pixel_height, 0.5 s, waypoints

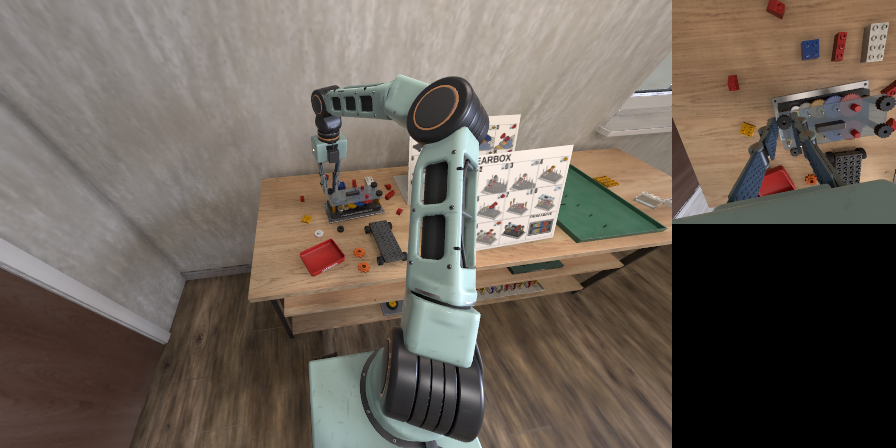R -21 499 627, 0 100 0, 94 0 33, 23. Base. Head -8 48. Camera 604, 0 74 67, 100 0 0

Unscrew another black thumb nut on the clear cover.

R329185107500500500515 E501499
